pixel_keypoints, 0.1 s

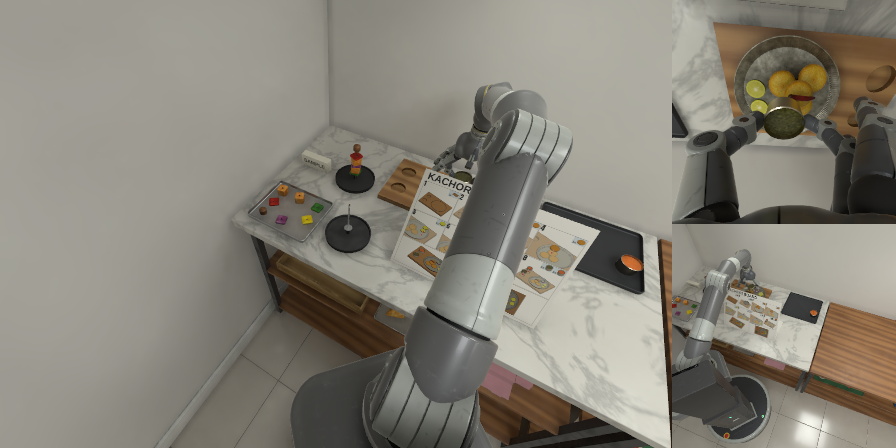R 417 -155 1022, 6 55 83, -87 -39 32, 50, tips 0 -38 176, 30 99 175, 0 35 178, -30 98 175. Base. Camera 828, 0 -64 -77

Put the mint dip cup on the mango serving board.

R616384520614428521598421516t500508498i500500500m500488497r500500500 B500500500
